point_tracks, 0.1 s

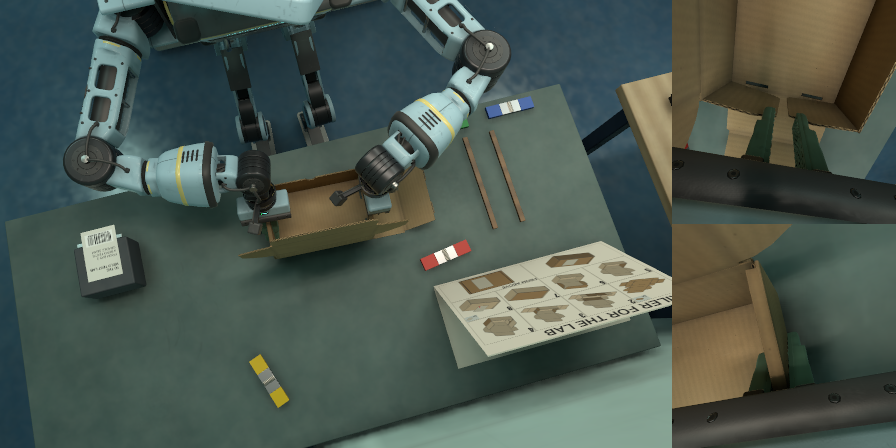R -150 23 1183, 8 61 79, -98 18 -4, 10. L 77 -56 1142, -2 22 98, -20 -96 21, 21. Base. Camera 1986, 1 -21 -98
0: (261.1, 200.0, 1.088)
1: (277.3, 231.7, 1.183)
2: (264.7, 234.0, 1.182)
10: (374.0, 182.6, 1.025)
11: (366.8, 189.7, 1.146)
12: (370.7, 206.7, 1.138)
base: (0.000, 0.000, 0.000)

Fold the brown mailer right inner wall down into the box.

0: (261.8, 201.3, 1.098)
1: (277.5, 233.3, 1.193)
2: (265.5, 235.5, 1.191)
10: (375.3, 181.6, 1.018)
11: (367.4, 189.7, 1.139)
12: (371.6, 205.1, 1.132)
